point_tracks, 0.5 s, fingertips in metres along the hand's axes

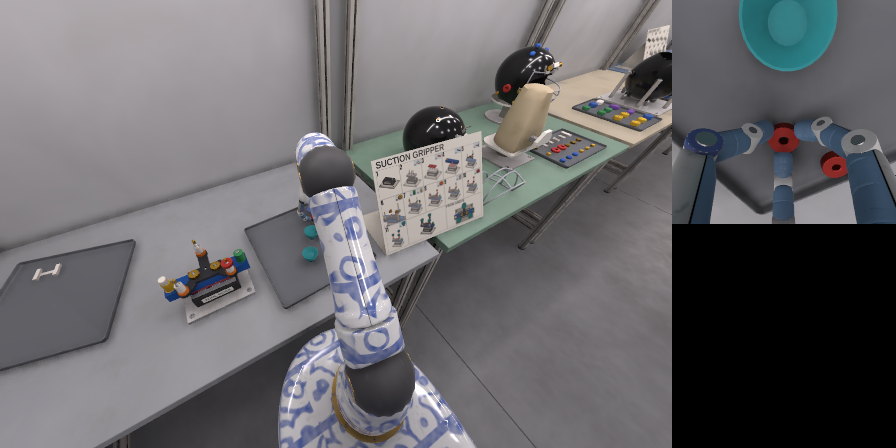R -80 -29 902, 0 69 73, -87 -36 34, 23, tips 0 -19 145, 17 10 146, -17 9 145. Base. Head -30 47. Camera 656, 0 -68 -73
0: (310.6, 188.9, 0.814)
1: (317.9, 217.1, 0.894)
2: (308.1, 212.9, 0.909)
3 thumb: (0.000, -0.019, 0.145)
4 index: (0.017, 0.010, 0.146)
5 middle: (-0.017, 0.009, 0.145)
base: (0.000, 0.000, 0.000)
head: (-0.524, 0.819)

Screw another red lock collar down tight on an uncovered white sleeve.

0: (310.4, 187.3, 0.810)
1: (316.1, 215.1, 0.892)
2: (309.5, 212.3, 0.902)
3 thumb: (0.000, -0.013, 0.143)
4 index: (0.007, 0.004, 0.141)
5 middle: (-0.008, 0.005, 0.141)
